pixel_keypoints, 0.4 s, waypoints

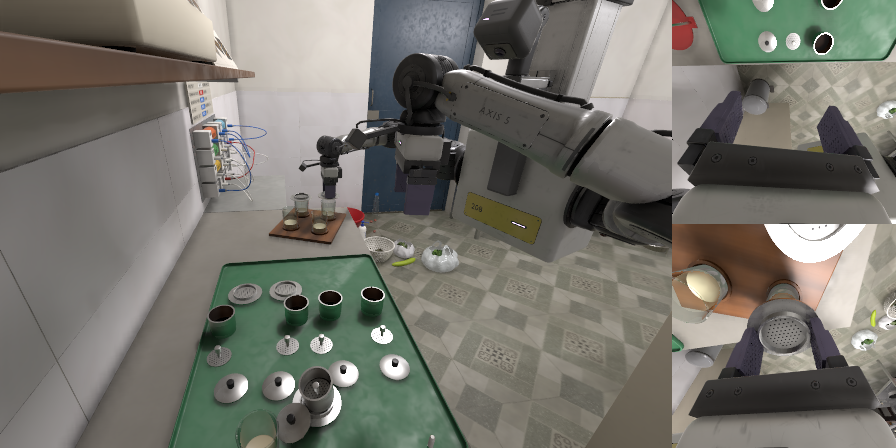R -28 -126 1197, -2 90 43, -16 -43 89, 59. L 126 -48 519, -2 90 43, 4 -43 90, 94. Base. Camera 1329, 2 -90 -43

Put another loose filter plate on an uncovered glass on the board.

R492407502493456506491448498 L583345501 B499500500
